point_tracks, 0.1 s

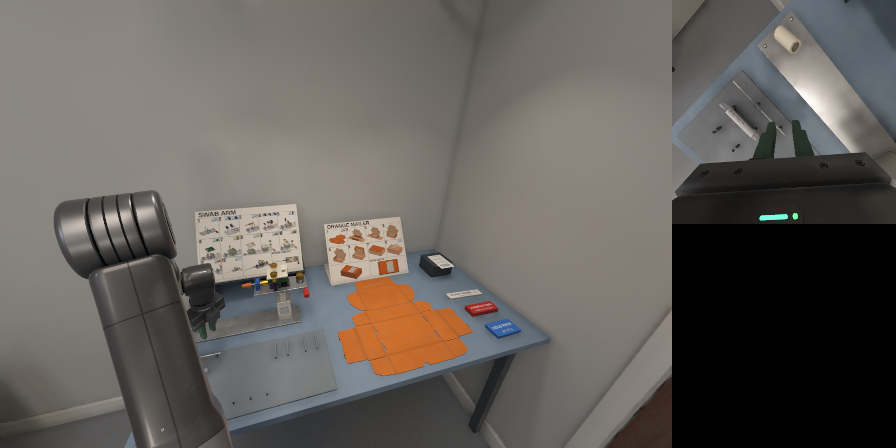R -416 348 729, -16 87 46, 39 -37 84, 22. Camera 707, 0 -92 -40
0: (203.0, 303.9, 0.674)
1: (201.3, 335.2, 0.711)
2: (212.6, 325.1, 0.746)

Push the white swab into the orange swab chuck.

0: (200.4, 308.5, 0.674)
1: (201.7, 342.3, 0.704)
2: (210.1, 331.1, 0.742)
